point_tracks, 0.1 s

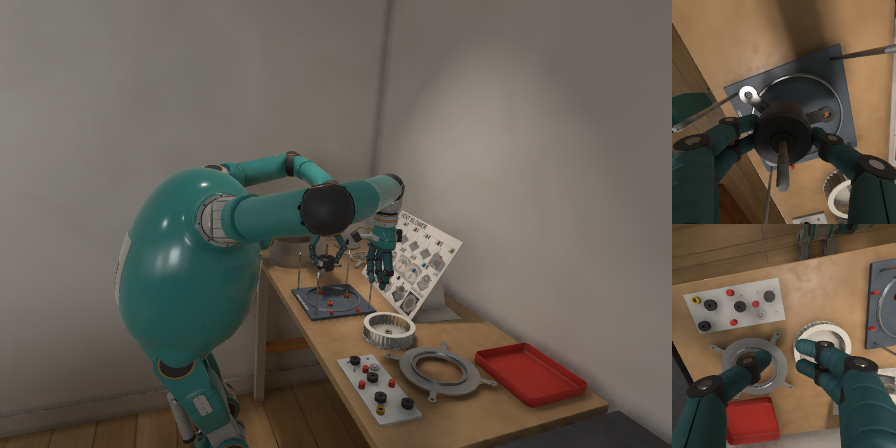R 109 141 1042, -7 96 27, -26 -28 92, 24, tips 0 -21 145, 12 20 146, -12 20 146. L -32 118 1404, -7 97 23, 100 7 1, 50, tips 0 34 145, 12 -33 146, -12 -33 146. Base. Camera 615, 8 -96 -25
0: (383.0, 233.7, 1.010)
1: (381.6, 282.9, 1.022)
2: (375.3, 275.8, 1.063)
3: (0.000, -0.021, 0.145)
4: (0.012, 0.020, 0.146)
5: (-0.012, 0.020, 0.146)
10: (328.0, 223.5, 1.375)
11: (335.9, 258.6, 1.404)
12: (315.4, 257.2, 1.403)
13: (0.000, 0.034, 0.145)
14: (0.012, -0.033, 0.146)
15: (-0.012, -0.033, 0.146)
base: (0.000, 0.000, 0.000)

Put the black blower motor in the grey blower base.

0: (383.0, 233.7, 1.010)
1: (381.5, 282.9, 1.022)
2: (375.2, 275.9, 1.063)
3: (0.000, -0.022, 0.145)
10: (333.4, 230.3, 1.348)
11: (339.4, 265.7, 1.377)
12: (322.9, 264.9, 1.374)
13: (0.000, 0.004, 0.135)
14: (0.012, -0.011, 0.140)
15: (-0.012, -0.010, 0.140)
